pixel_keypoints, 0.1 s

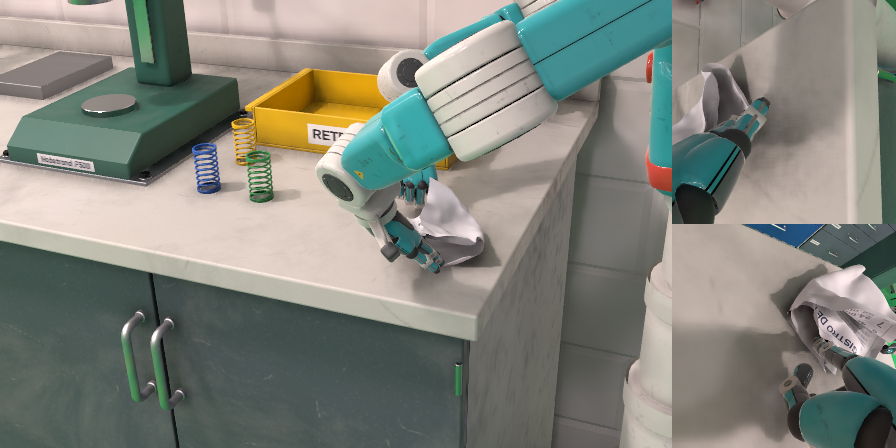R 107 -18 1083, 2 81 59, 14 58 -80, 0, tips 21 55 58, 18 96 63, 3 27 42, -7 24 39, -14 25 36. L 51 57 927, -27 80 53, -83 9 -56, 21, tips 37 -69 49, 17 -96 62, 1 -103 66, -11 -96 64, -26 -82 55. Camera 1324, -4 -89 -45

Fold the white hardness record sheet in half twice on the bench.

R588354500583472501586486501t500500499i499496504m500500500r501500501l501499500 L584436490533579491559573488t500500500i502505505m505500497r500500500l500500501
